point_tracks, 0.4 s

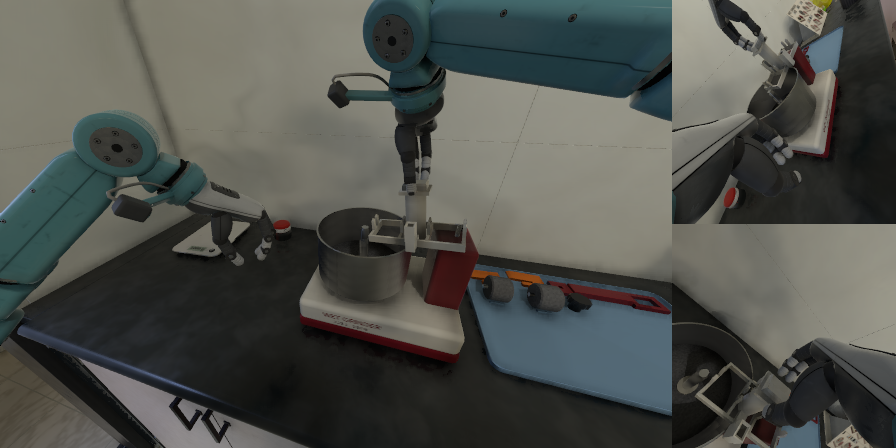R 136 -75 386, 16 89 43, 47 -45 76, 46, tips 15 16 125, 21 77 125, 4 78 125. L -152 55 393, -1 87 49, -84 26 -47, 21, tips 15 -29 124, 21 -65 125, 5 -65 125. Base. Head 0 29. Camera 450, 0 -87 -49
0: (412.9, 101.5, 0.335)
1: (409.9, 185.7, 0.361)
2: (417.6, 174.0, 0.411)
3: (0.015, 0.016, 0.125)
4: (0.021, 0.077, 0.125)
5: (0.004, 0.078, 0.125)
10: (233.8, 189.5, 0.334)
11: (236.2, 258.0, 0.383)
12: (260.4, 250.4, 0.403)
13: (0.015, -0.029, 0.124)
14: (0.021, -0.065, 0.125)
15: (0.005, -0.065, 0.125)
base: (0.000, 0.000, 0.000)
head: (0.001, 0.514)

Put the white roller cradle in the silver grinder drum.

0: (412.8, 101.3, 0.335)
1: (410.7, 184.3, 0.366)
2: (416.8, 174.9, 0.406)
3: (0.015, 0.023, 0.125)
4: (0.021, 0.070, 0.125)
5: (0.004, 0.071, 0.125)
10: (233.9, 189.4, 0.334)
11: (236.3, 258.0, 0.383)
12: (260.4, 250.4, 0.403)
13: (0.015, -0.028, 0.124)
14: (0.021, -0.064, 0.125)
